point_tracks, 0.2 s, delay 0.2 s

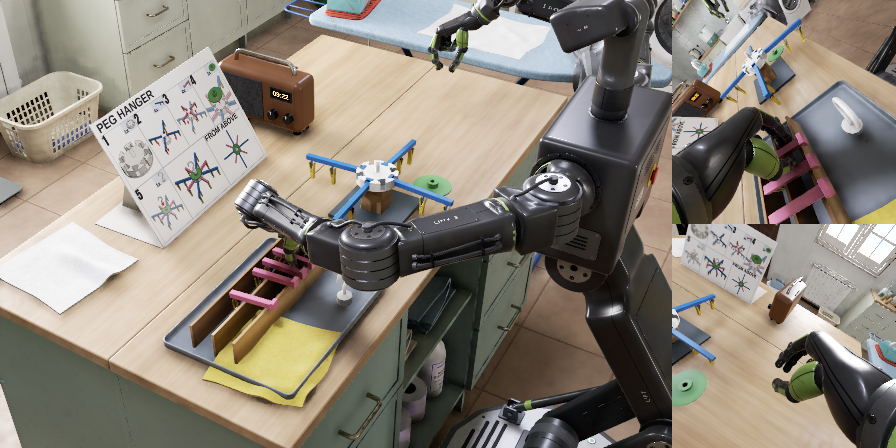R 263 -380 2079, -13 91 40, -92 -26 29, 15, tips 15 31 125, 24 62 125, 6 62 125, -10 41 66, -21 39 59. L -74 68 1726, -1 80 60, -52 51 -69, 20, tips 15 -29 124, 24 -64 125, 7 -64 125, -10 -40 66, -21 -39 60. Base. Camera 1162, 0 -80 -60
0: (454.2, 14.1, 2.031)
1: (452.0, 65.9, 2.073)
2: (437.8, 62.9, 2.084)
3: (0.015, 0.031, 0.125)
4: (0.024, 0.062, 0.125)
5: (0.006, 0.062, 0.125)
6: (-0.010, 0.041, 0.066)
7: (-0.021, 0.039, 0.059)
10: (296.7, 208.1, 1.654)
11: (292.4, 262.4, 1.713)
12: (303.4, 251.7, 1.740)
13: (0.015, -0.029, 0.124)
14: (0.024, -0.064, 0.125)
15: (0.007, -0.064, 0.125)
16: (-0.010, -0.040, 0.066)
17: (-0.021, -0.039, 0.060)
base: (0.000, 0.000, 0.000)

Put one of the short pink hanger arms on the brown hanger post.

0: (454.2, 14.2, 2.031)
1: (452.0, 65.9, 2.074)
2: (437.8, 62.9, 2.084)
10: (296.6, 208.1, 1.654)
11: (294.3, 260.5, 1.717)
12: (301.4, 253.5, 1.735)
13: (0.015, -0.036, 0.124)
14: (0.024, -0.056, 0.125)
15: (0.006, -0.055, 0.125)
16: (-0.010, -0.041, 0.066)
17: (-0.021, -0.039, 0.059)
